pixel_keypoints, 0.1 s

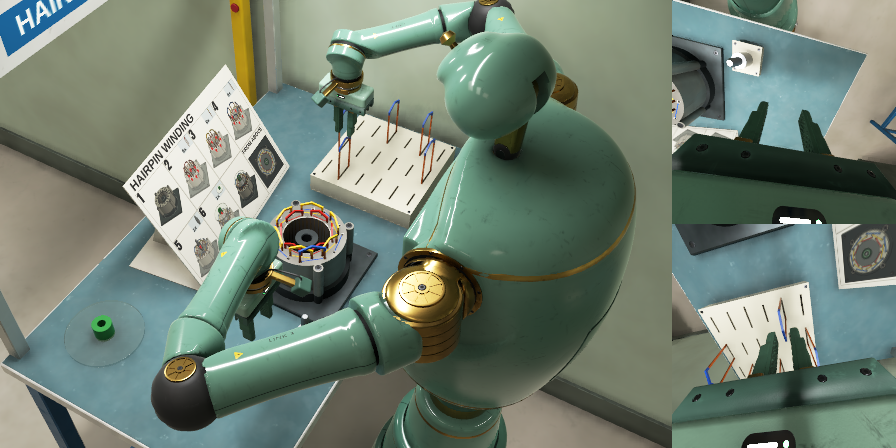R 20 -214 1734, -2 66 75, -88 -37 31, 18. L -135 169 1341, -1 67 74, -49 65 -59, 44. Base. Camera 1334, 2 -67 -74

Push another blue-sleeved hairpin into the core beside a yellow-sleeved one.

R509302507515369506500360506 B500500500
